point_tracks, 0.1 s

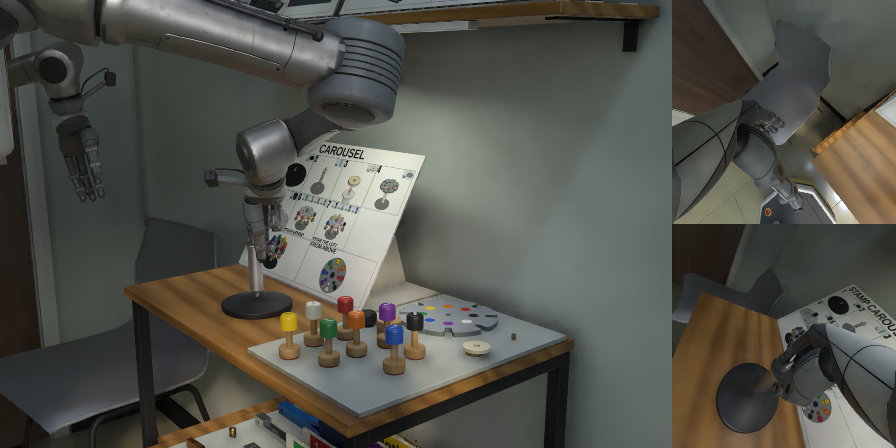R -133 47 1308, 3 95 30, -12 -30 95, 9, tips 16 35 134, 26 67 136, 6 53 130, -11 47 60. L -466 -81 1453, 38 91 -14, 36 -29 -89, 104, tips 9 10 133, 25 -112 135, 6 -113 135, -11 -113 131. Base. Camera 1238, -1 -98 -22
0: (255.2, 184.0, 1.272)
1: (259.7, 252.5, 1.294)
2: (259.4, 247.1, 1.322)
3: (0.016, 0.035, 0.134)
4: (0.026, 0.067, 0.136)
5: (0.006, 0.053, 0.130)
6: (-0.011, 0.047, 0.060)
10: (77.3, 126.9, 1.470)
11: (100.2, 170.6, 1.398)
12: (95.3, 191.9, 1.508)
13: (0.009, 0.010, 0.133)
14: (0.025, -0.112, 0.135)
15: (0.006, -0.113, 0.135)
16: (-0.011, -0.113, 0.131)
base: (0.000, 0.000, 0.000)

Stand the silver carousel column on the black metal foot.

0: (255.5, 184.1, 1.272)
1: (259.8, 251.8, 1.299)
2: (259.6, 248.1, 1.318)
3: (0.011, 0.056, 0.127)
4: (0.023, 0.047, 0.129)
6: (-0.011, 0.046, 0.060)
10: (77.4, 126.9, 1.470)
11: (100.2, 170.6, 1.398)
12: (95.3, 191.9, 1.508)
